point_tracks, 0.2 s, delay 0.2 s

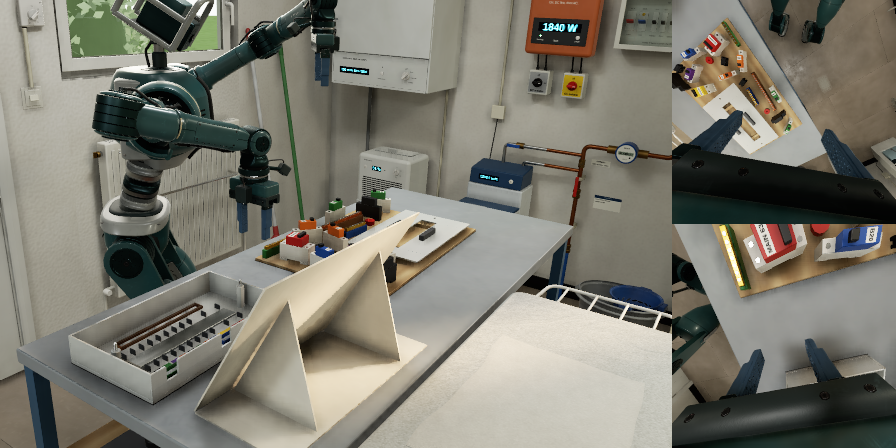R -187 15 1430, -4 94 34, 82 22 -53, 58. L -40 -398 1710, -3 94 34, -16 -34 93, 110. Base. Camera 624, 4 -94 -34
0: (253.0, 179.1, 1.390)
1: (240.9, 225.8, 1.450)
2: (266.4, 233.4, 1.409)
10: (321.6, 32.3, 1.669)
11: (317.2, 75.2, 1.770)
12: (323.9, 81.0, 1.650)
base: (0.000, 0.000, 0.000)

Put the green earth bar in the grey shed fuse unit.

0: (268.3, 175.4, 1.481)
1: (258.8, 220.1, 1.538)
2: (278.0, 225.8, 1.504)
10: (321.7, 32.3, 1.669)
11: (317.2, 75.2, 1.770)
12: (323.9, 81.0, 1.650)
